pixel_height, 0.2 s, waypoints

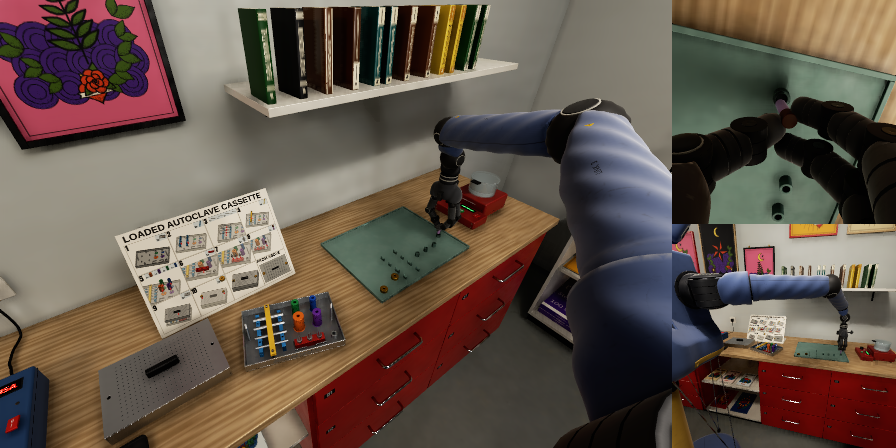R 387 680 930, 3 100 -4, 70 -5 -71, 0, tips 0 -10 176, 15 14 179, -15 3 175. Base. Camera 752, 0 59 81, 100 0 0

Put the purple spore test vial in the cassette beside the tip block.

R438221088500500500500t500511495i500486495m500498499 B500500500
